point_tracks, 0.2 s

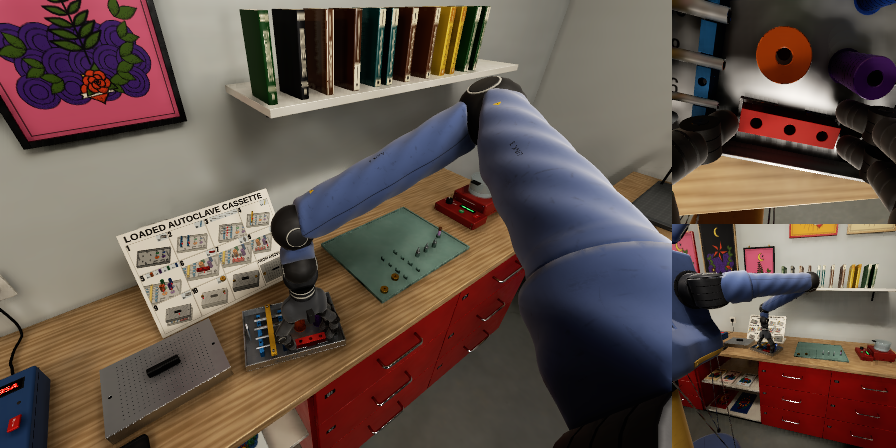R -73 297 815, 2 79 61, 90 -28 34, 77, tips 0 -47 176, 15 49 178, -15 55 178. Base. Camera 754, 0 -81 -59
0: (303.7, 306.8, 0.742)
1: (290.0, 342.9, 0.798)
2: (323.9, 328.0, 0.832)
3: (0.000, -0.047, 0.176)
4: (0.015, 0.049, 0.178)
5: (-0.015, 0.055, 0.178)
base: (0.000, 0.000, 0.000)

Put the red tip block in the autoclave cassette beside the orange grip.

0: (303.3, 307.0, 0.742)
1: (285.5, 345.0, 0.794)
2: (327.2, 326.5, 0.836)
3: (0.000, -0.062, 0.176)
4: (0.015, 0.051, 0.178)
5: (-0.015, 0.069, 0.177)
